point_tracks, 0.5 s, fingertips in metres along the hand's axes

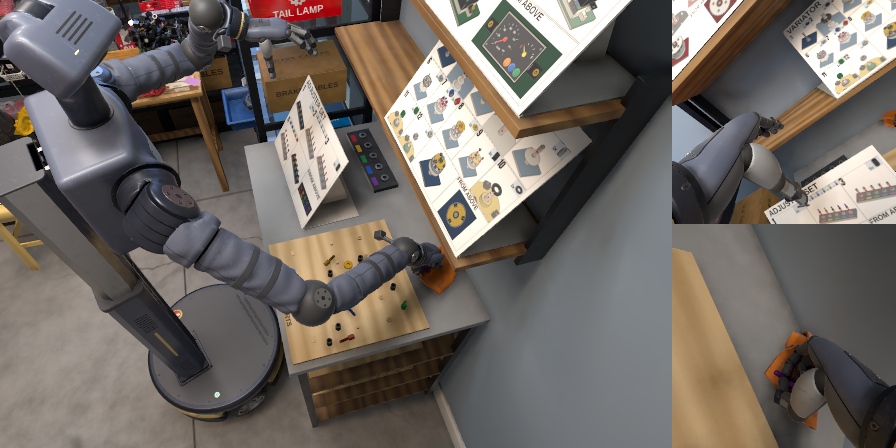R 262 135 1232, 14 68 72, 71 -57 41, 0, tips 18 36 106, 19 54 108, 7 43 68, -10 42 61, -22 41 55. L -107 -398 1015, 40 46 79, -89 41 21, 96, tips 15 12 123, 21 -106 124, 4 -106 125, -13 -107 122, -28 -104 102. Base. Camera 1082, -1 -58 -81
0: (423.2, 242.0, 1.146)
1: (420.5, 270.2, 1.228)
2: (424.6, 266.0, 1.236)
3 thumb: (0.018, 0.036, 0.106)
4 index: (0.019, 0.054, 0.108)
5 middle: (0.007, 0.043, 0.068)
6 ring: (-0.010, 0.042, 0.061)
7 little: (-0.022, 0.041, 0.055)
10: (265.6, 20.4, 0.920)
11: (271.7, 73.1, 1.028)
12: (312.3, 49.8, 1.003)
13 thumb: (0.015, 0.012, 0.123)
14 index: (0.021, -0.106, 0.124)
15 middle: (0.004, -0.106, 0.125)
16 ring: (-0.013, -0.107, 0.122)
17 little: (-0.028, -0.104, 0.102)
base: (0.000, 0.000, 0.000)

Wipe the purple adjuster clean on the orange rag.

0: (423.5, 242.5, 1.148)
1: (420.7, 270.5, 1.230)
2: (424.9, 266.4, 1.238)
3 thumb: (0.018, 0.039, 0.104)
4 index: (0.019, 0.052, 0.106)
5 middle: (0.007, 0.044, 0.067)
7 little: (-0.021, 0.041, 0.055)
10: (265.9, 20.3, 0.921)
11: (271.9, 73.0, 1.029)
12: (312.5, 49.8, 1.004)
